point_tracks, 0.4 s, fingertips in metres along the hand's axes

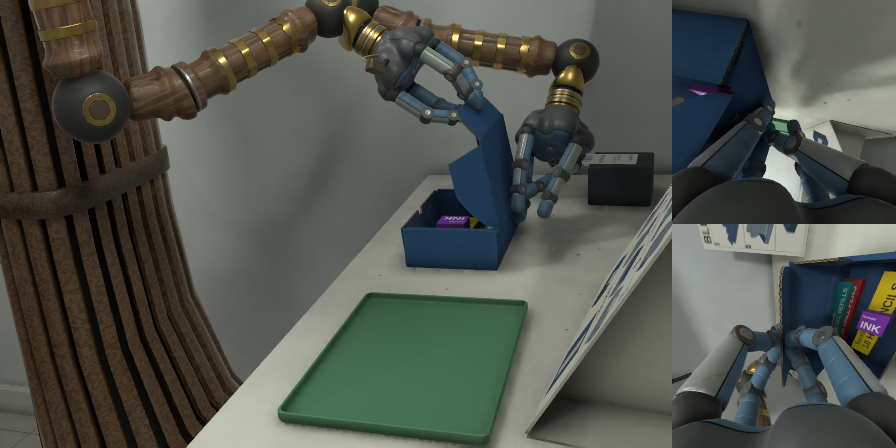R 215 -188 1239, 81 57 -15, -5 32 95, 4, tips 0 -12 176, 12 1 175, 2 11 176, -11 -1 175. L 329 -29 1274, -32 90 -30, 80 42 42, 0, tips 0 -28 161, 28 -4 189, -1 -36 190, -24 -3 188. Base. Camera 1254, -9 -95 -30
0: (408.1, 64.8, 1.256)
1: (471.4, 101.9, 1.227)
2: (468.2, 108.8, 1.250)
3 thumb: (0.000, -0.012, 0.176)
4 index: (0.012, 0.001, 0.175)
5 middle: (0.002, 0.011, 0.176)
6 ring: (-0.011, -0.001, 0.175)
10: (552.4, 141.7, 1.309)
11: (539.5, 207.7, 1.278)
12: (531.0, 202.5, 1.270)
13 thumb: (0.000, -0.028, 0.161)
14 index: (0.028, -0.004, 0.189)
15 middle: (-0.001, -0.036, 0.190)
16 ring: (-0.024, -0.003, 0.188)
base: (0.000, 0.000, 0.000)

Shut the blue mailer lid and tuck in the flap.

0: (392.6, 111.1, 1.292)
1: (462.4, 119.3, 1.243)
2: (463.4, 126.0, 1.261)
3 thumb: (0.000, 0.006, 0.164)
4 index: (-0.015, -0.002, 0.155)
5 middle: (-0.003, -0.018, 0.155)
6 ring: (0.014, 0.002, 0.157)
10: (552.7, 141.8, 1.310)
11: (539.8, 207.9, 1.278)
12: (531.4, 202.6, 1.270)
13 thumb: (0.000, -0.030, 0.159)
14 index: (0.035, -0.008, 0.190)
15 middle: (-0.001, -0.032, 0.190)
16 ring: (-0.032, -0.003, 0.189)
